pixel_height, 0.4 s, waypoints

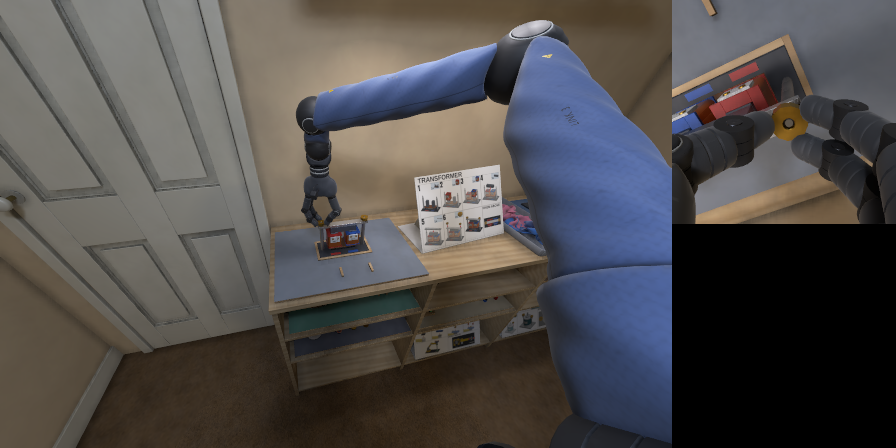R -51 467 663, 0 100 0, -96 0 27, 14, tips 0 -19 175, 15 20 178, -15 16 176. Camera 627, 0 59 81, 100 0 0

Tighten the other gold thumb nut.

R321219160500494500503t500498500i500502500m500502500
